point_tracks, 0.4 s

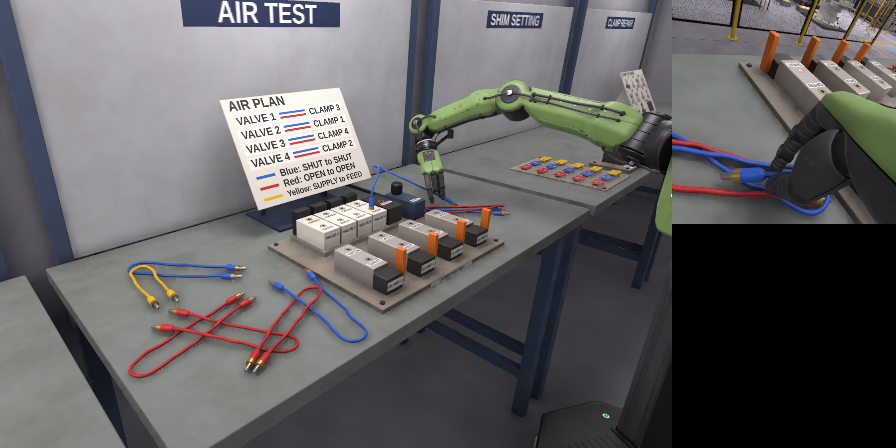R 315 -88 1382, 23 93 29, -14 32 -94, 0, tips 18 37 125, 21 56 126, 6 34 92, -12 88 121. Base. Camera 1361, 0 -92 -39
0: (432.6, 155.2, 1.347)
1: (438.8, 192.9, 1.391)
2: (439.4, 194.7, 1.372)
3: (0.018, 0.037, 0.125)
4: (0.021, 0.056, 0.126)
5: (0.006, 0.034, 0.092)
6: (-0.012, 0.088, 0.121)
base: (0.000, 0.000, 0.000)

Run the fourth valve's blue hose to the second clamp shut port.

0: (432.5, 155.2, 1.347)
1: (438.8, 193.0, 1.391)
2: (439.3, 194.7, 1.372)
3: (0.017, 0.039, 0.125)
4: (0.021, 0.055, 0.126)
5: (0.006, 0.033, 0.091)
6: (-0.014, 0.073, 0.121)
